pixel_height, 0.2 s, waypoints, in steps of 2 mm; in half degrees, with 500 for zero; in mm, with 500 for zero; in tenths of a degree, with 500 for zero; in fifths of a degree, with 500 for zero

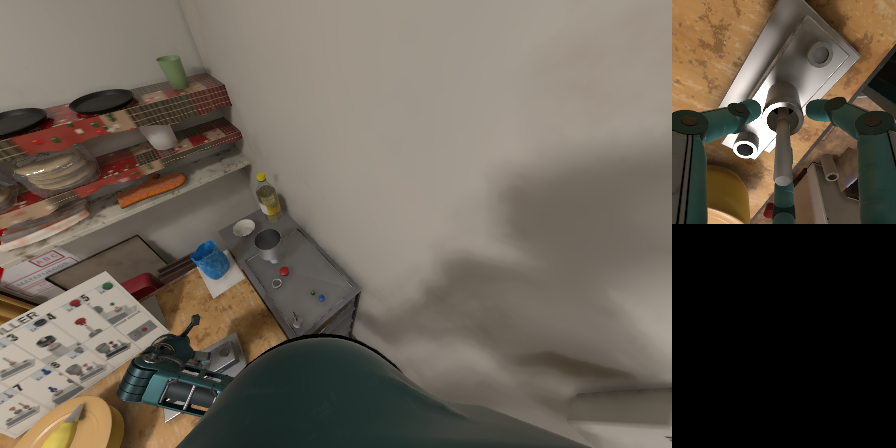R -416 757 103, 0 100 0, 62 0 -78, 48, tips 0 -33 152, 28 16 152, -29 17 152. Base. Head -10 50. Camera 1731, 0 77 64, 100 0 0

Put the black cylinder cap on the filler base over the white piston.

R191362488500554500493t500504500i498499501m503499501 B500500500
